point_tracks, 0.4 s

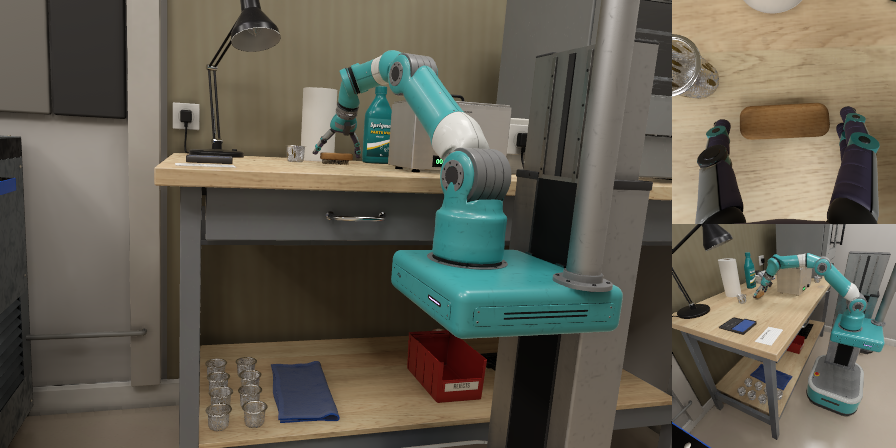R 4 -210 1494, -19 72 67, 96 1 26, 106, tips 0 -64 122, 10 63 123, -10 62 123. Camera 976, 5 -98 -16
0: (344.7, 114.9, 1.414)
1: (315.1, 149.6, 1.477)
2: (357.0, 151.6, 1.510)
3: (0.000, -0.064, 0.122)
4: (0.010, 0.063, 0.123)
5: (-0.010, 0.062, 0.123)

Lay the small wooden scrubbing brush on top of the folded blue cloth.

0: (344.4, 118.3, 1.419)
1: (315.0, 152.6, 1.482)
2: (356.7, 154.6, 1.515)
4: (0.010, 0.062, 0.123)
